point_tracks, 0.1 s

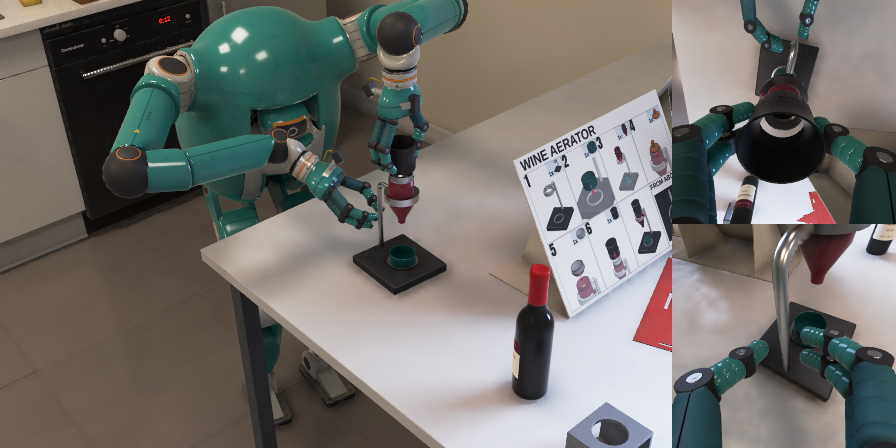R 72 -23 1663, 82 57 -5, -40 52 -76, 29, tips 0 -23 145, 12 23 146, -12 22 146. L 117 -120 1523, 6 84 54, 73 -40 55, 49, tips 0 33 145, 12 -34 147, -12 -33 146. Base. Camera 979, -6 -84 -54
0: (321.7, 177.3, 1.669)
1: (375.9, 205.5, 1.681)
2: (366.9, 217.9, 1.644)
3: (0.000, -0.023, 0.145)
4: (0.012, 0.023, 0.146)
5: (-0.012, 0.022, 0.146)
10: (398.7, 95.8, 1.458)
11: (412.8, 150.1, 1.542)
12: (386.4, 163.7, 1.504)
13: (0.000, 0.033, 0.145)
14: (0.012, -0.034, 0.147)
15: (-0.012, -0.033, 0.146)
base: (0.000, 0.000, 0.000)

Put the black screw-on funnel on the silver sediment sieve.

0: (325.5, 179.6, 1.668)
1: (379.4, 208.2, 1.679)
2: (371.1, 219.8, 1.645)
3: (0.000, -0.020, 0.145)
4: (0.012, 0.021, 0.146)
5: (-0.012, 0.019, 0.146)
10: (398.7, 95.7, 1.458)
11: (410.0, 151.5, 1.538)
12: (389.3, 162.1, 1.508)
13: (0.000, 0.021, 0.142)
14: (0.012, -0.024, 0.145)
15: (-0.012, -0.024, 0.145)
